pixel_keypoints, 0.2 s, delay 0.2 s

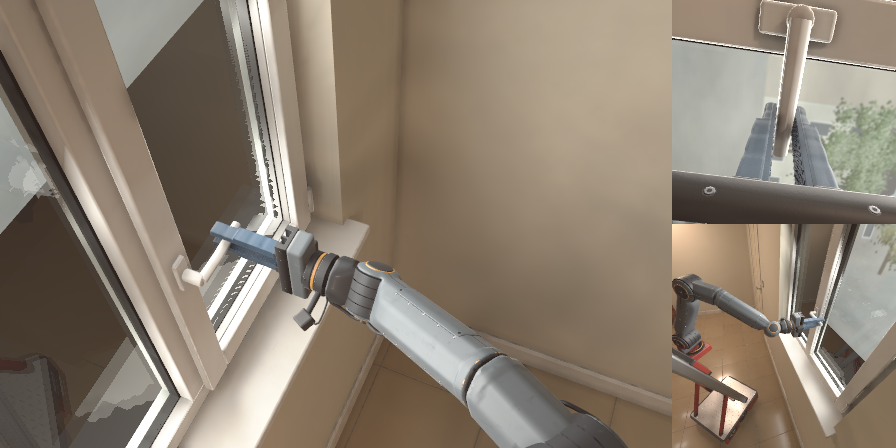R -190 18 1199, -91 -32 28, -3 -60 -80, 17. Camera 2431, -4 -60 -80

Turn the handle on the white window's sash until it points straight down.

R447580527384553518384538534
